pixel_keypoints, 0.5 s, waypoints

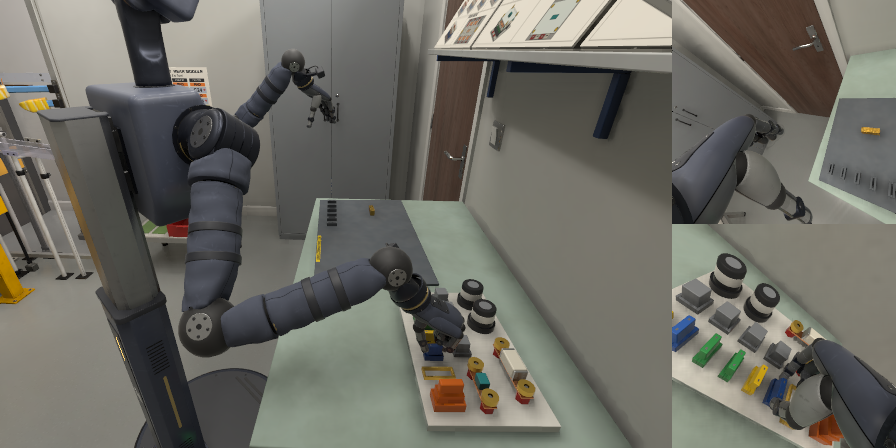R 196 240 680, 0 89 46, 100 0 -1, 12, tips 14 27 124, 15 65 125, 7 45 63, -10 43 56, -22 41 51. L -51 -360 1219, 0 89 45, -69 33 -65, 96, tips 15 12 123, 21 -106 124, 4 -106 125, -13 -107 122, -28 -104 102. Base. Camera 572, 0 -89 -45

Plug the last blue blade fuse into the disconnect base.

R607607498593679497603679497t503518495i503483495m500500499r500500500l501499501 L485293500474350500497344500
